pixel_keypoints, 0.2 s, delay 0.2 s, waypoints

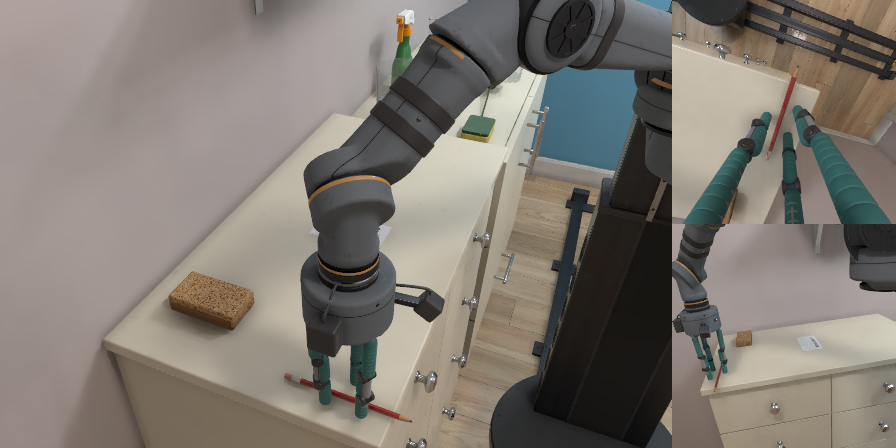R 14 208 726, 1 80 60, 59 48 -65, 40. Camera 622, 0 -81 -59

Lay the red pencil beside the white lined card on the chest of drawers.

R511657509497733508524781508
